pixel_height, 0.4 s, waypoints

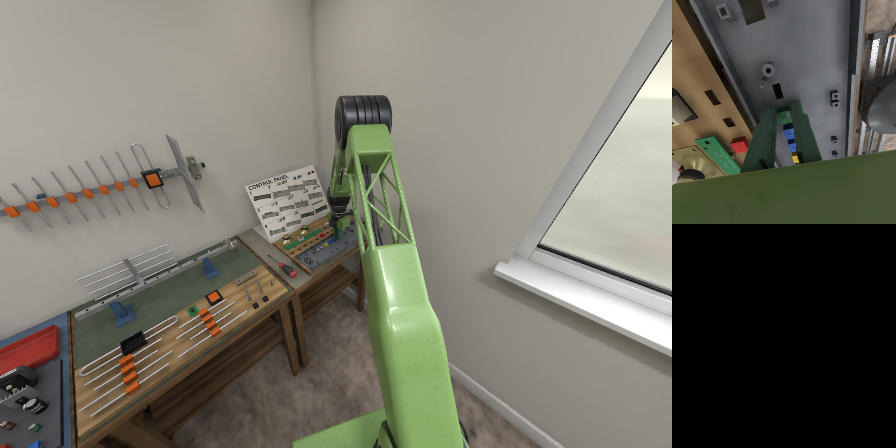R 10 699 893, 0 100 0, 71 0 -70, 20. Base. Camera 701, 0 56 83, 100 0 0

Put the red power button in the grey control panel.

R337236014500500500500 B500500500
